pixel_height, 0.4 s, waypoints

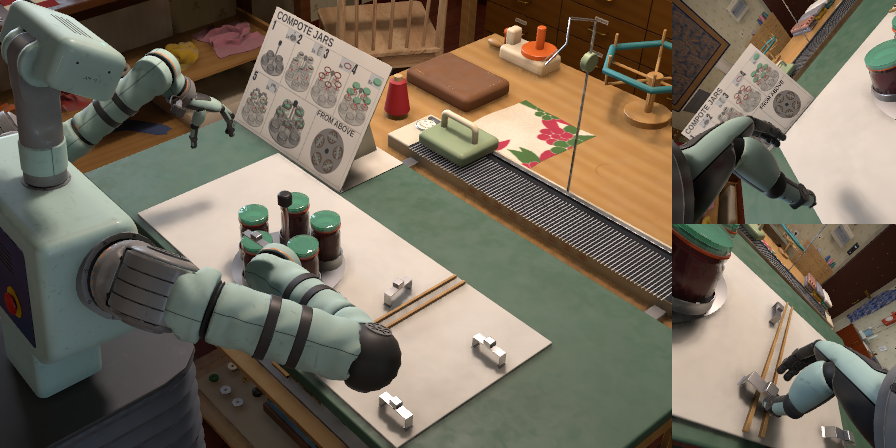R -29 1133 1208, 0 100 0, 92 0 40, 33, tips 13 16 104, 18 62 105, 3 63 105. L -272 1020 1678, 0 100 0, -82 0 -57, 72, tips 13 3 104, 18 -82 105, 4 -81 105. Base. Camera 1195, -1 60 80, 100 1 0

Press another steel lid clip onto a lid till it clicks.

R326333053500500500499t500499500i500499500m500500500 L211136175500500500501t500500500i500500500m500500500 B500500500
